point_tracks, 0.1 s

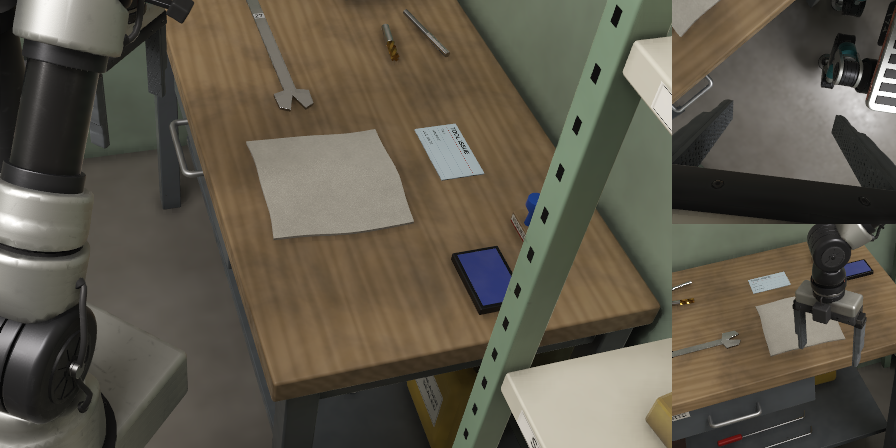R -285 -156 1318, -9 69 72, -47 61 -64, 119. Camera 1868, 9 -69 -72
0: (122.3, 38.5, 1.231)
1: (157.7, 84.4, 1.362)
2: (96.8, 138.1, 1.273)

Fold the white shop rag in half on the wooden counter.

0: (138.2, 45.1, 1.236)
1: (167.0, 92.4, 1.362)
2: (117.5, 141.5, 1.283)
